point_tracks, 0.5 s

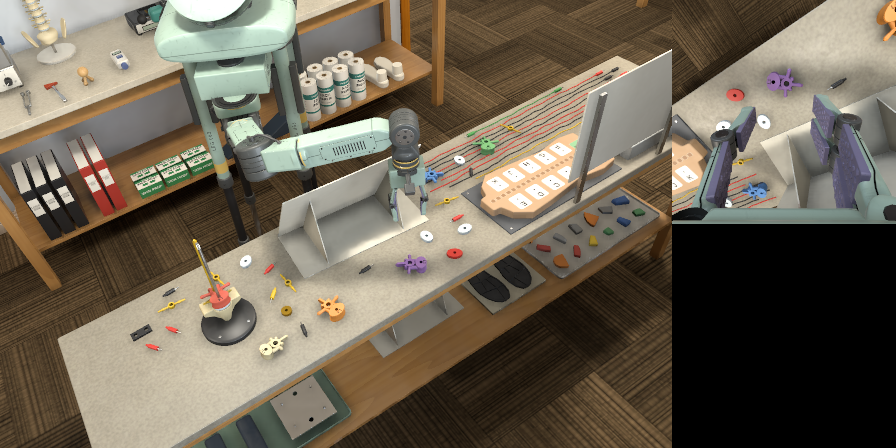R 185 -37 1479, 13 72 68, -99 10 8, 57. Base. Camera 2039, -11 -69 -71
0: (405.6, 171.2, 1.398)
1: (423.3, 206.8, 1.476)
2: (392.7, 210.0, 1.482)
base: (0.000, 0.000, 0.000)

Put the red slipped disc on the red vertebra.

0: (429.1, 181.7, 1.396)
1: (444.3, 216.3, 1.478)
2: (413.5, 218.1, 1.485)
